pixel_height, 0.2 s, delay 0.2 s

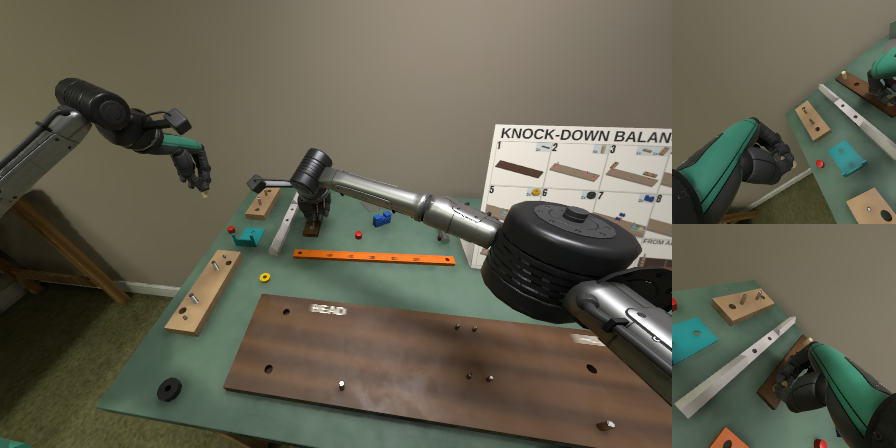R -74 400 470, -1 100 0, -11 0 99, 1, tips 16 41 123, 21 54 124, 4 59 125, -12 53 122, -27 55 109. L -305 283 459, 0 100 0, -14 0 -99, 0, tips 16 -45 123, 22 -50 124, 3 -60 127, -12 -49 122, -27 -52 109. Base. Head 8 33. Camera 437, -1 66 75, 100 2 0

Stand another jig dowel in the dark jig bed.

R309217046500499499499t500506498i500498500m500493498r500500500l500500500 L200185154t502482492i499507497m501510496r500500500l500500500 B500500500
